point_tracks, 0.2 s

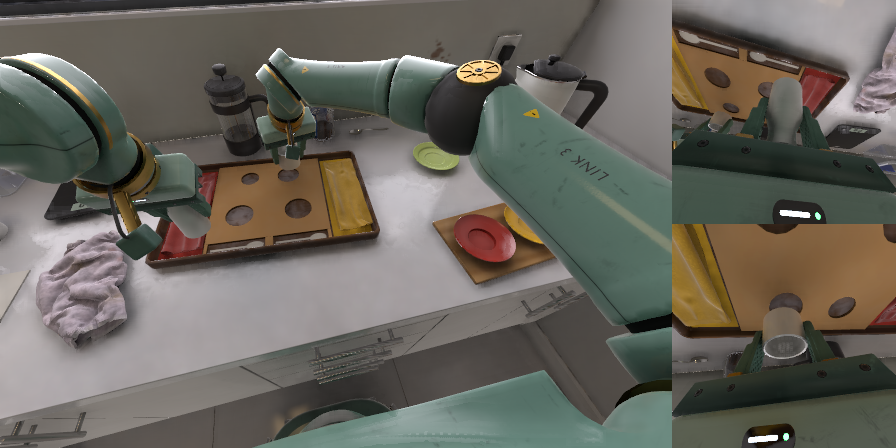R -117 -169 601, -16 31 94, -90 34 -27, 52. L -234 -20 383, -8 27 96, -98 15 -12, 43. Base. Head -12 52. Camera 449, 0 -62 -79
0: (285.8, 119.3, 0.488)
1: (301.0, 150.2, 0.610)
2: (273.0, 158.1, 0.591)
10: (130.2, 174.5, 0.268)
11: (164.6, 213.0, 0.379)
12: (206.8, 207.1, 0.387)
base: (0.000, 0.000, 0.000)
head: (-0.209, 0.907)

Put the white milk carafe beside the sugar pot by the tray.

0: (285.1, 126.0, 0.507)
1: (296.8, 154.8, 0.628)
2: (273.7, 162.1, 0.609)
10: (130.1, 174.6, 0.268)
11: (168.1, 212.5, 0.380)
12: (203.4, 207.6, 0.386)
head: (-0.210, 0.907)
